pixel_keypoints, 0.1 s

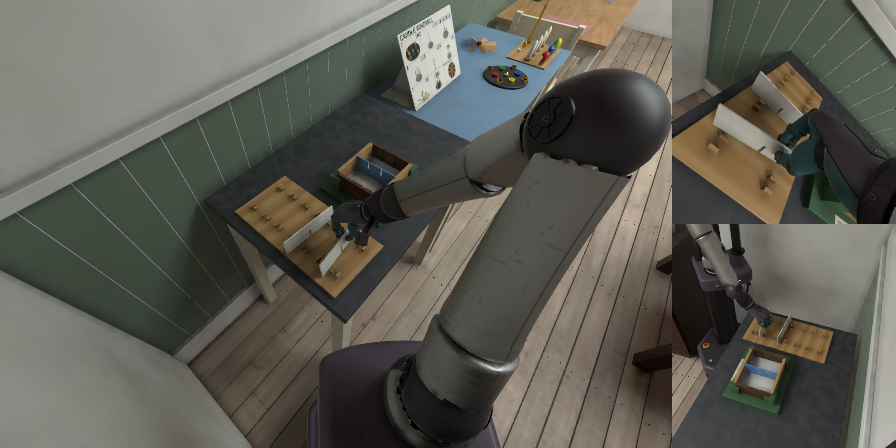R 26 33 796, 0 58 81, -84 -44 32, 0, tips 15 40 124, 23 54 126, 6 53 125, -10 40 62, -21 40 56. Camera 731, 0 -59 -81

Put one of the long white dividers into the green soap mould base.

R510461459512508464505503464t502515494i498491497m500492496r500500497l500500499
